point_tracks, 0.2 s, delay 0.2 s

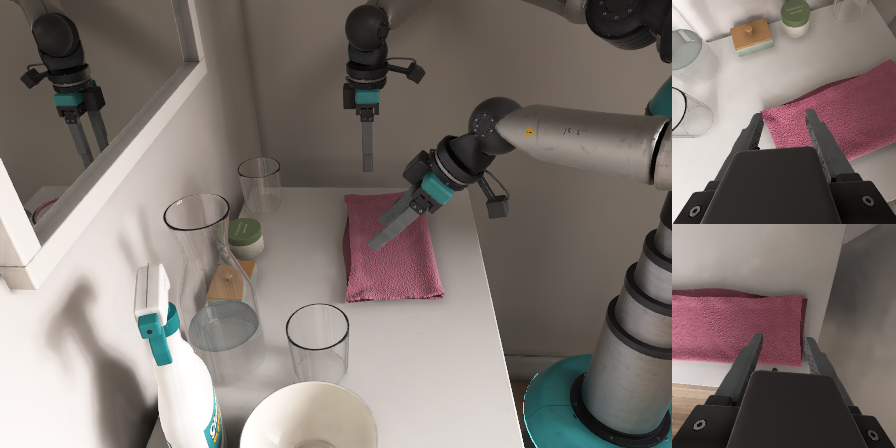R 58 -123 982, 4 82 58, 5 -58 81, 52. L 68 8 792, -56 55 62, 31 -56 77, 52. Camera 585, -4 -81 -58
0: (366.5, 92.5, 0.913)
1: (366.9, 165.1, 0.953)
2: (367.1, 146.3, 1.011)
10: (436.3, 179.2, 0.717)
11: (387.1, 215.0, 0.820)
12: (375.2, 242.8, 0.764)

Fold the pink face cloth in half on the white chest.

0: (379.7, 73.8, 0.893)
1: (379.8, 148.8, 0.933)
2: (379.3, 130.6, 0.991)
10: (454.5, 158.0, 0.698)
11: (401.9, 197.3, 0.800)
12: (390.8, 224.6, 0.745)
